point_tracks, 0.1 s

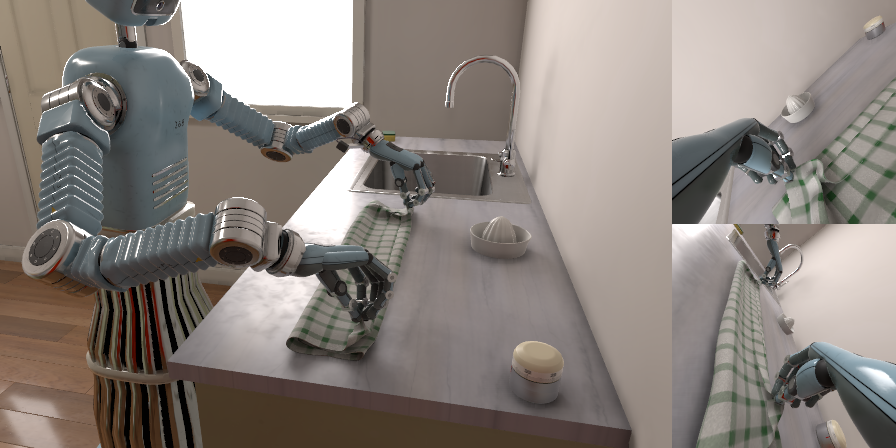R 35 133 802, 27 95 18, 74 -32 58, 0, tips 16 83 125, 25 90 128, 7 93 128, -11 91 122, -28 93 106. L 182 -57 1269, 3 93 36, -91 -13 40, 0, tips 16 -80 126, 25 -91 128, 6 -91 128, -11 -90 122, -28 -93 106. Camera 466, 0 -93 -37
0: (337.0, 236.2, 0.780)
1: (353.3, 312.4, 0.796)
2: (362.7, 306.9, 0.808)
3: (0.016, 0.083, 0.125)
4: (0.025, 0.090, 0.128)
5: (0.007, 0.093, 0.128)
6: (-0.011, 0.091, 0.122)
7: (-0.028, 0.093, 0.106)
10: (411.2, 151.0, 1.226)
11: (405.9, 199.0, 1.273)
12: (413.9, 199.9, 1.266)
13: (0.016, -0.080, 0.126)
14: (0.025, -0.091, 0.128)
15: (0.006, -0.091, 0.128)
16: (-0.011, -0.090, 0.122)
17: (-0.028, -0.093, 0.106)

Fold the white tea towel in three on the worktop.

0: (337.2, 232.7, 0.778)
1: (353.5, 309.2, 0.794)
2: (363.0, 303.7, 0.806)
3: (0.017, 0.091, 0.122)
4: (0.024, 0.085, 0.126)
5: (0.006, 0.087, 0.126)
6: (-0.011, 0.090, 0.122)
10: (410.9, 148.7, 1.227)
11: (405.6, 196.8, 1.274)
12: (413.5, 197.7, 1.266)
13: (0.017, -0.088, 0.123)
14: (0.023, -0.085, 0.126)
15: (0.006, -0.087, 0.127)
